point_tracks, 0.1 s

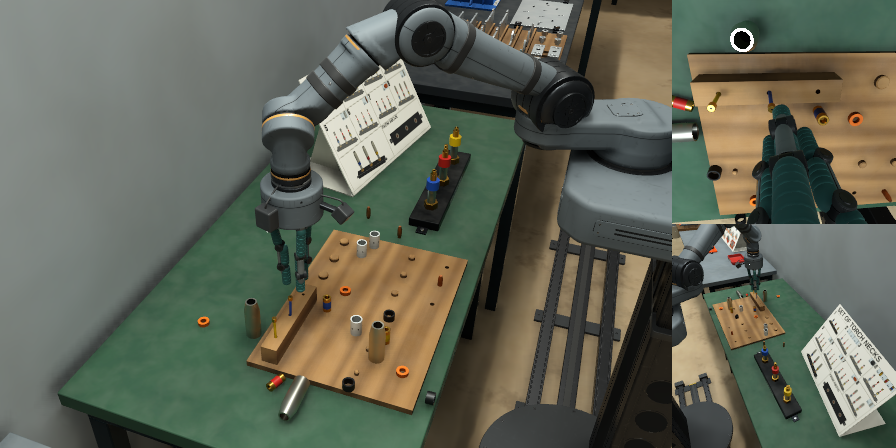R -68 95 1191, 1 81 58, -37 -54 76, 21. Base. Camera 892, 0 -82 -58
0: (292.7, 221.1, 1.121)
1: (299.8, 284.2, 1.175)
2: (292.2, 270.2, 1.206)
base: (0.000, 0.000, 0.000)

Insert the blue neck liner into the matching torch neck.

0: (286.4, 225.9, 1.119)
1: (292.8, 289.1, 1.172)
2: (285.3, 274.8, 1.204)
